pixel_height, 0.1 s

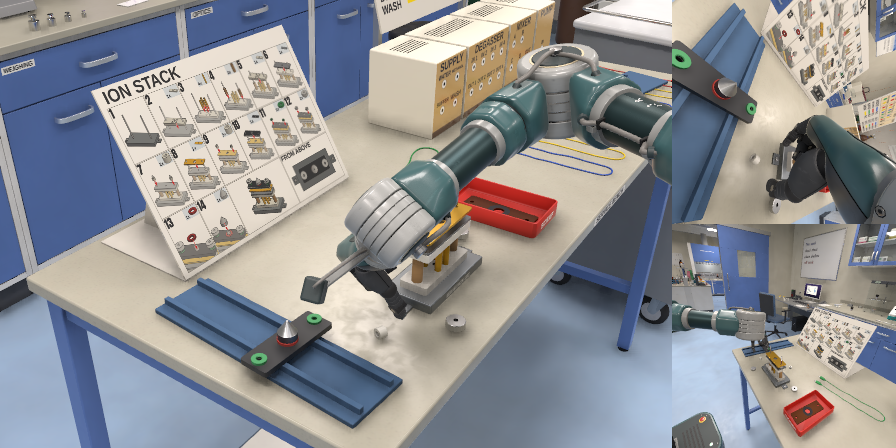R 60 569 800, 36 90 23, -52 -1 85, 35, tips 15 12 125, 15 82 126, 7 43 75, -10 41 66, -22 39 59. Base. Camera 636, 0 50 87, 100 0 0

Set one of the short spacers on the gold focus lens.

R380300060509499485487t500509500i500491500m500501501l500500500 B500500500
